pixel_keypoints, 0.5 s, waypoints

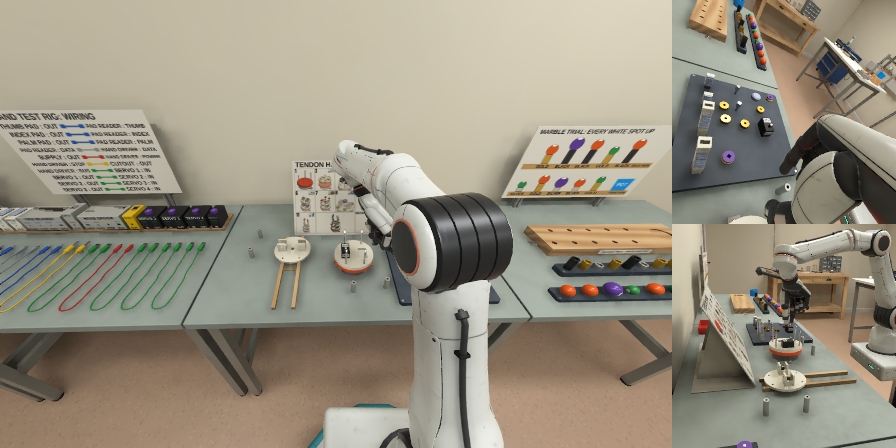R 155 66 733, -1 77 63, 81 38 -45, 24, tips 21 35 176, 22 99 178, 9 61 105, -14 58 93, -31 56 84. Base. Camera 620, 0 -78 -62

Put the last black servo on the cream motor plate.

R600505473587544479594556469t500500500i500499500m500500500r500500500l500500499 B500500500
